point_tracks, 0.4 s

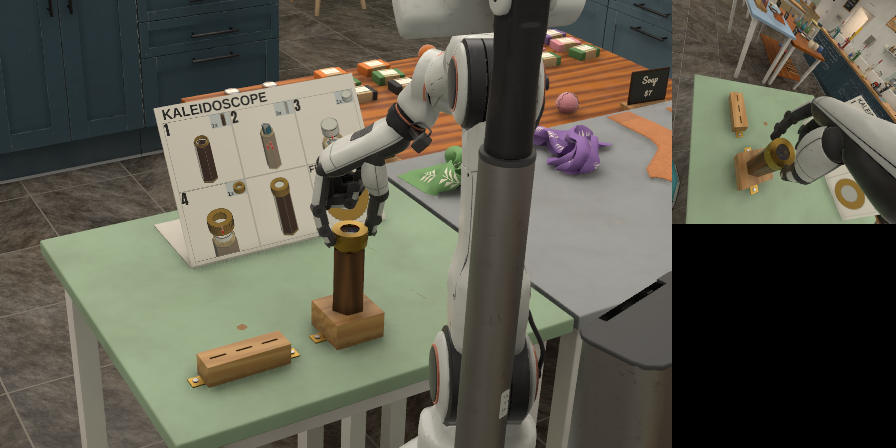R 22 9 1806, -1 89 47, -98 -10 16, 19, tips -2 38 177, 46 93 178, 9 63 99, -14 59 88, -31 58 79. Camera 1043, 2 -88 -47
0: (350.0, 161.1, 1.750)
1: (360.4, 230.1, 1.803)
2: (336.8, 227.6, 1.809)
3: (-0.002, 0.038, 0.177)
4: (0.046, 0.093, 0.178)
5: (0.009, 0.063, 0.099)
6: (-0.014, 0.059, 0.088)
7: (-0.031, 0.058, 0.079)

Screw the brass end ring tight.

0: (349.9, 161.2, 1.750)
1: (358.0, 229.9, 1.803)
2: (339.3, 228.0, 1.808)
3: (0.013, 0.043, 0.176)
4: (0.034, 0.088, 0.176)
5: (0.009, 0.063, 0.098)
6: (-0.014, 0.059, 0.087)
7: (-0.030, 0.058, 0.078)
